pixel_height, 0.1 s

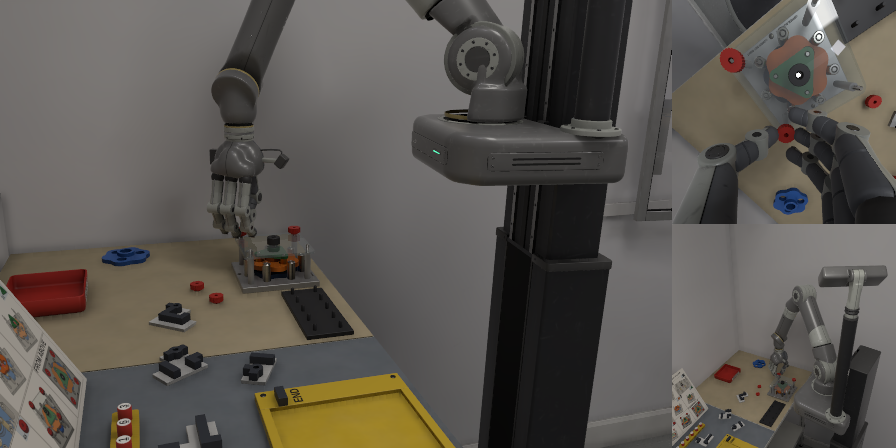R -188 368 1264, 0 100 0, -33 0 -94, 19, tips 0 -19 175, 30 14 176, 0 23 179, -30 14 176. Base. Camera 467, 0 28 96, 100 -2 0

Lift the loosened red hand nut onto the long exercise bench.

R240224098500443500485t500508497i500500500m500489496r500500500 B500500500
